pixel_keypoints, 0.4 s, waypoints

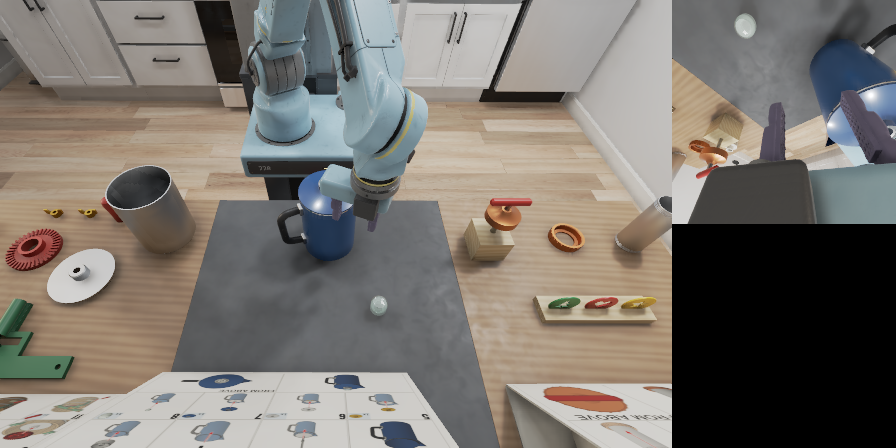R 54 -2 540, -1 61 79, -92 -31 23, 50. Camera 615, 1 -61 -79

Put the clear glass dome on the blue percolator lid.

R566560626573623605537602603
